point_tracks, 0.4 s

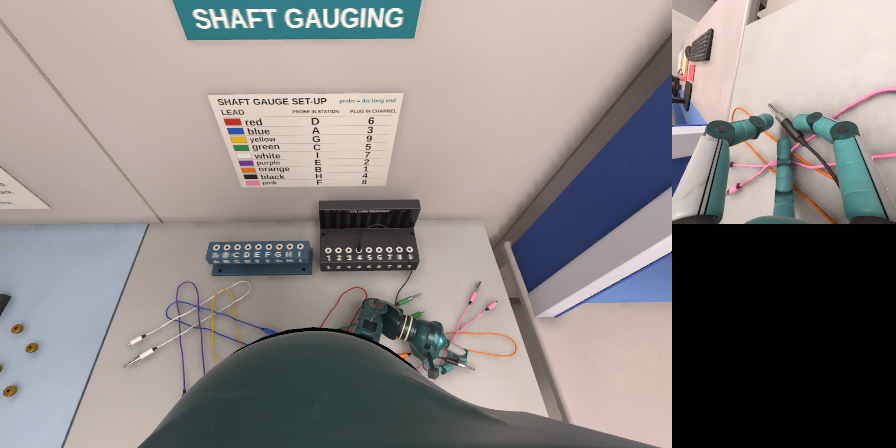R 296 341 793, 71 59 38, -60 23 77, 27, tips 0 -23 153, 18 11 152, -18 11 152. Base. Camera 1728, 0 -56 -83
0: (423.4, 336.3, 0.748)
1: (460.6, 358.9, 0.775)
2: (444.1, 357.0, 0.811)
3: (0.000, -0.023, 0.153)
4: (0.018, 0.011, 0.152)
5: (-0.018, 0.011, 0.152)
base: (0.000, 0.000, 0.000)

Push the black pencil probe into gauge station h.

0: (423.3, 337.7, 0.750)
1: (462.3, 360.8, 0.773)
2: (442.0, 358.4, 0.818)
4: (0.027, 0.016, 0.155)
5: (-0.025, 0.014, 0.154)
